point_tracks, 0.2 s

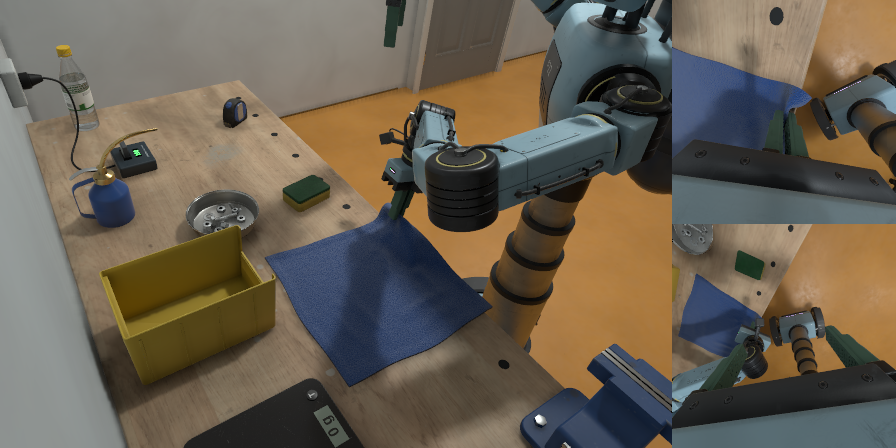R 112 -373 948, -5 76 65, 22 -63 75, 110. L 128 -24 1043, -25 80 54, 82 -12 56, 5. Camera 1582, 5 -76 -65
0: (401.8, -41.1, 0.870)
1: (388.6, 40.1, 0.900)
2: (397.6, 17.4, 0.997)
10: (415.2, 162.0, 0.978)
11: (400.2, 210.9, 1.050)
12: (391.3, 212.2, 1.036)

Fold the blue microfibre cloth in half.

10: (415.0, 162.0, 0.978)
11: (400.2, 210.9, 1.051)
12: (390.8, 212.2, 1.036)
